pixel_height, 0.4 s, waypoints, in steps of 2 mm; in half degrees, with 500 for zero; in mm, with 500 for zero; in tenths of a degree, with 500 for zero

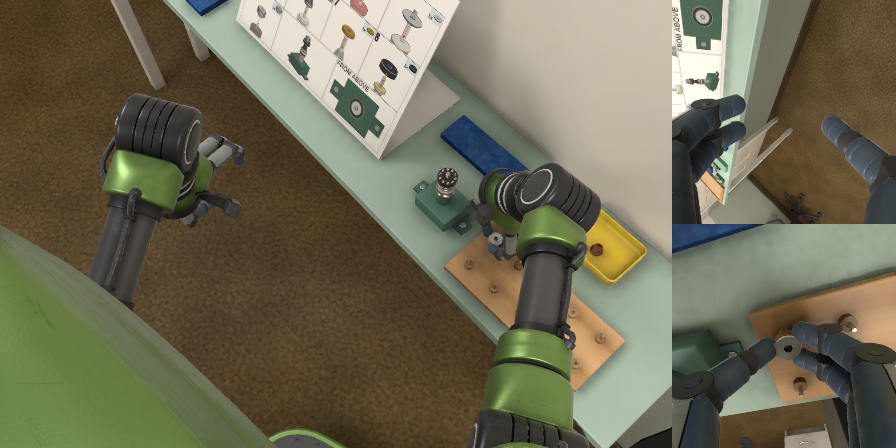R 188 953 442, 0 100 0, 52 0 -85, 11, tips 0 -13 144, 12 15 146, -12 13 145. L -214 821 481, 20 82 53, -48 56 -68, 60, tips 0 39 146, 12 -38 146, -12 -38 146. Base. Camera 1867, -5 89 44, 100 6 0

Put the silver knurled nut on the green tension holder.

R495233462500500500489t500511496i500490496m500493498 L219179523500500500501t500501500i500499500m500499500 B500500500
